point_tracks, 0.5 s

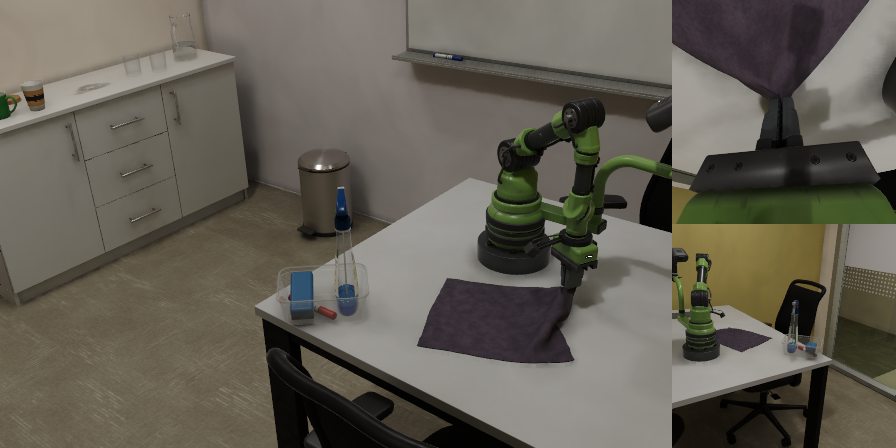R 523 126 1680, 6 89 46, -36 -41 84, 3. Camera 960, -6 -89 -46
0: (575.1, 232.0, 1.625)
1: (573.5, 282.0, 1.670)
2: (567.1, 277.1, 1.690)

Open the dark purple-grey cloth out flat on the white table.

0: (576.2, 242.5, 1.639)
1: (582.1, 295.6, 1.669)
2: (564.4, 282.1, 1.721)
